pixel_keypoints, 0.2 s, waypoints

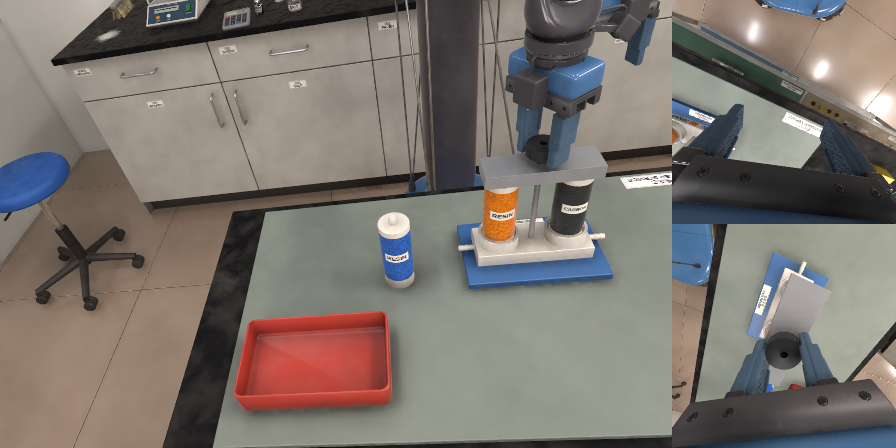R 265 -98 622, 17 73 66, 51 51 -69, 38. L 424 -254 767, 17 73 67, 96 -28 7, 94. Camera 594, -17 -73 -67

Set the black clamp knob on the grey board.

R717247495697379472713383519 L782144501798245501732273501
